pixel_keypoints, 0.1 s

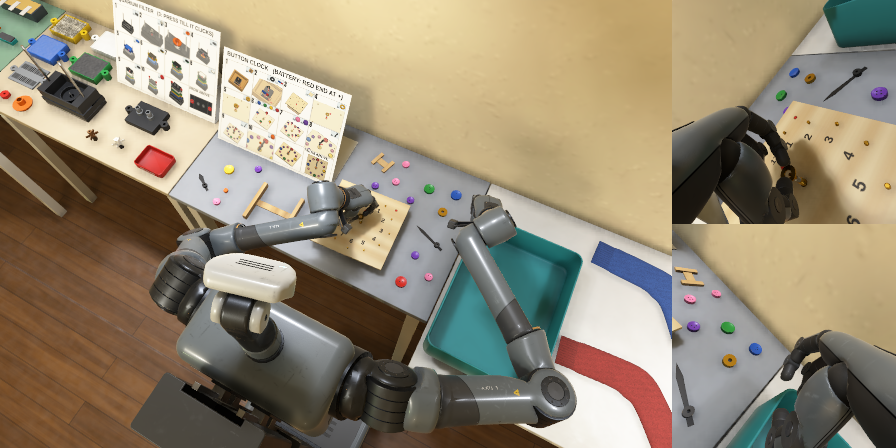R 363 -4 1260, 3 44 90, 26 -87 42, 18, tips 17 23 108, 26 70 109, 6 44 75, -13 40 67. L 69 -25 1354, 4 45 89, -80 55 -24, 5, tips 17 -30 108, 25 -58 109, 6 -45 65, -13 -42 58. Base. Camera 1283, -4 -45 -89

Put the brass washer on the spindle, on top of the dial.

R648463500636508499638485501t500500499i500500500m500500500r500500500 L524455508521490508526485507t501496498i499504498m500501501r500500500
